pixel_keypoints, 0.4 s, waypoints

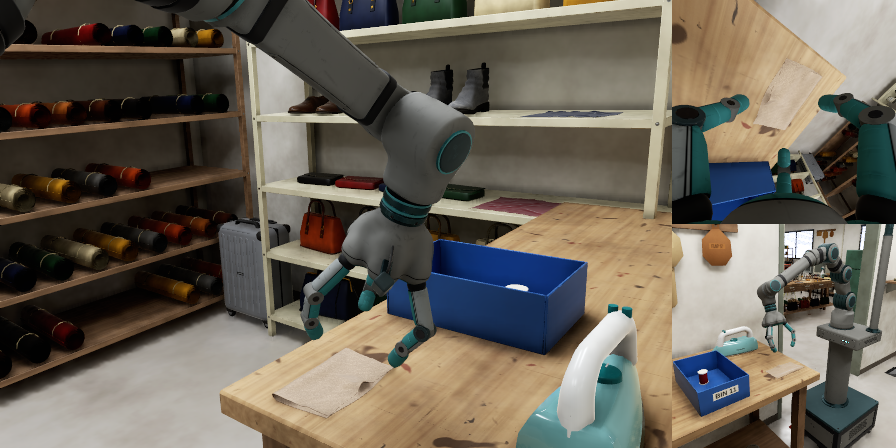R 33 140 784, -26 84 47, -73 -49 48, 107, tips 0 -64 179, 55 32 179, -55 32 179. Camera 434, -4 -97 -24

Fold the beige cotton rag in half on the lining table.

R509469499542622466466574488t500499500i501501500m499501500
